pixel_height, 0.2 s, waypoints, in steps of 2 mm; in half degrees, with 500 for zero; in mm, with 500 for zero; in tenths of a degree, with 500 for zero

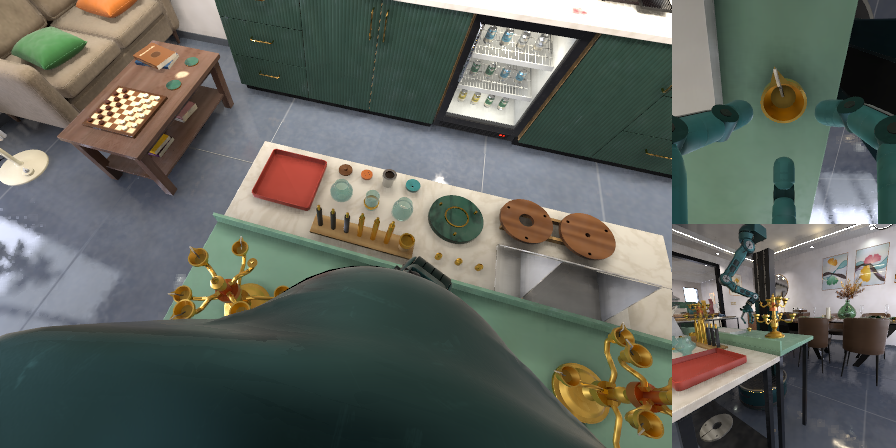R 45 873 7, 0 100 -3, -68 -2 -73, 55, tips 0 -36 152, 31 18 152, -31 18 152. Base. Camera 1719, 0 89 46, 100 0 0

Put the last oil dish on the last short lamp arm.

R353371420503511500500t500500500i500500500m500500500 B500500500
